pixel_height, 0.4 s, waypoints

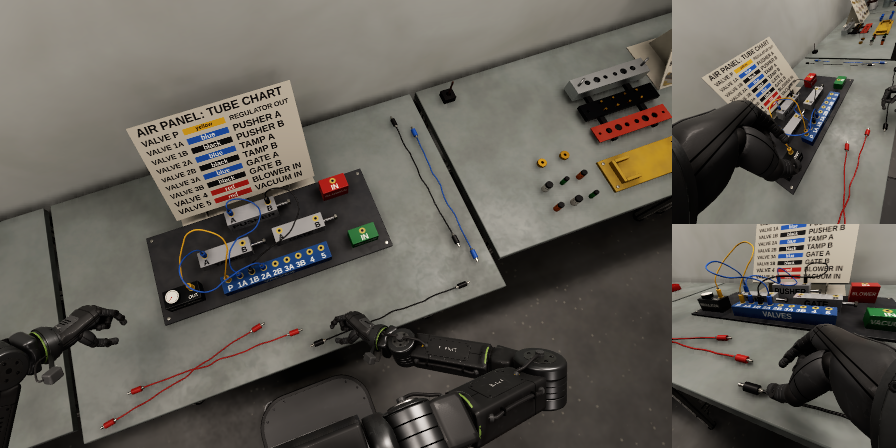R -8 1161 124, -67 71 -23, -36 -4 93, 14, tips 12 20 104, 13 58 106, 5 37 62, -8 34 55, -18 33 50. L -445 886 99, 40 91 -11, -26 0 -96, 14, tips 12 -21 105, 13 -58 105, 6 -37 63, -9 -34 56, -18 -33 50. Base. Camera 1220, -1 94 35, 100 1 0

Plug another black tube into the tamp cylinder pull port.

R321339031500500500501t500500500i500500500m500500499l500500500 L117330334500500500499t500500500i499500500m500500500r500500499l500500500 B500500500
